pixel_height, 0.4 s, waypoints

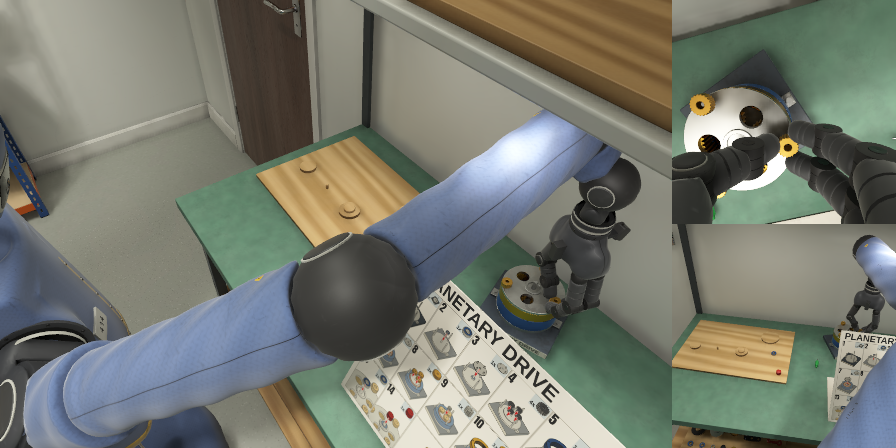R 376 730 537, 1 100 0, 27 0 -96, 5, tips 0 -15 176, 15 13 177, -15 12 177. Base. Camera 844, -1 71 71, 100 2 0

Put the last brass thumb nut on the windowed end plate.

R556298110500592500495t500512495i500491496m500491496 B500500500
